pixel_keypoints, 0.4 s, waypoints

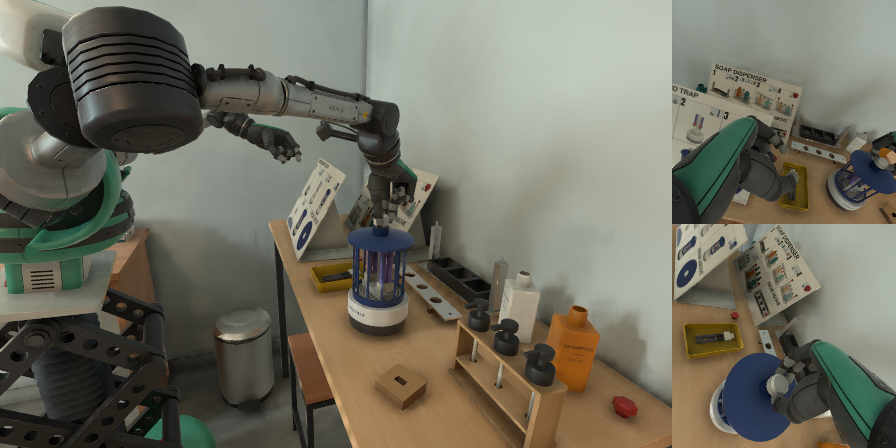R 95 -12 684, -1 95 32, 50 -27 82, 22, tips 14 28 124, 24 66 125, 6 62 124, -10 40 61, -21 40 55. L -120 -172 897, 52 78 -35, -75 21 -63, 17, tips 15 -25 124, 16 -69 125, 7 -43 74, -10 -40 66, -22 -39 60. Camera 442, 0 -95 -31

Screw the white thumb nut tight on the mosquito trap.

R549398504540489523551487487t502509498i499495499m500498499r500500497l500500498 L433354501447402498460400504t500499500i500500500m499500500r500500499l500501499
